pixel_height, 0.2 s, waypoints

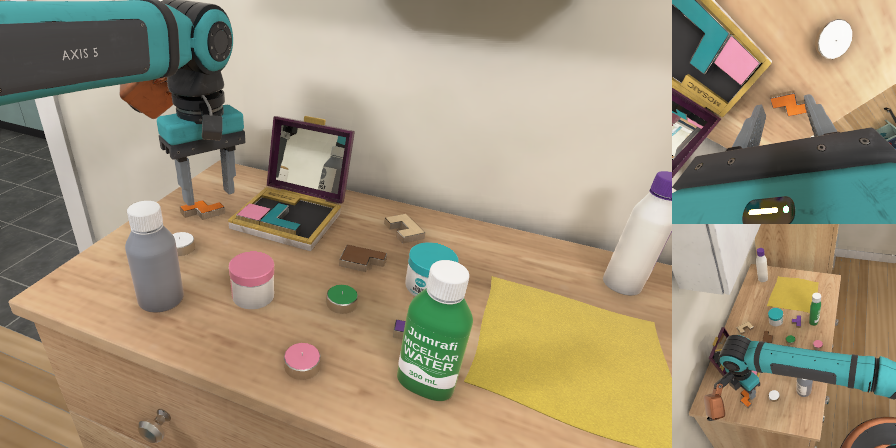R -177 360 647, 0 100 0, -80 0 -60, 55. Camera 404, 3 54 84, 100 -5 0

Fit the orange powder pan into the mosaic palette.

R210205016500499500500
